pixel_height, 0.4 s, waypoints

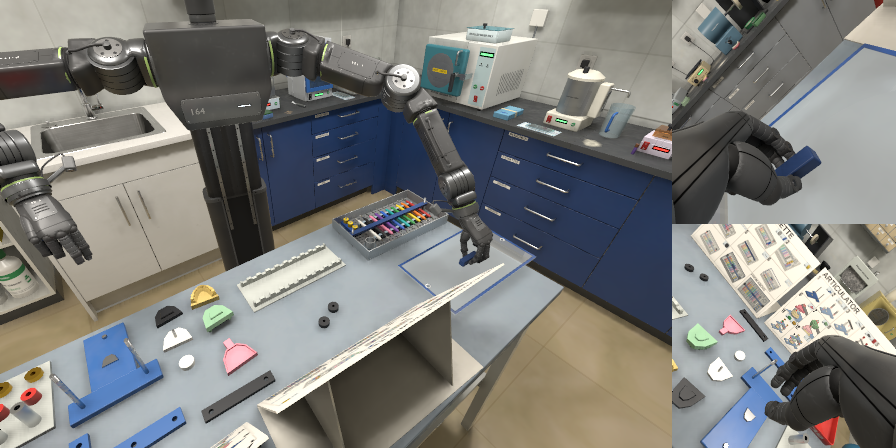R -476 404 452, 0 100 1, 75 0 -66, 13, tips 13 26 105, 20 52 106, 5 52 105, -8 34 55, -18 33 50. L 351 587 640, 0 100 0, -60 0 80, 11, tips 12 -28 105, 21 -51 105, 5 -52 105, -8 -33 52, -17 -33 47. Base. Camera 647, 0 60 80, 100 0 0

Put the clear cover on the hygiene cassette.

R079253243t500500500i500500500m500501500r500500500l500500500 L469255063500501500489t502478491i497512495m499511495r500500497l500500498 B500500500
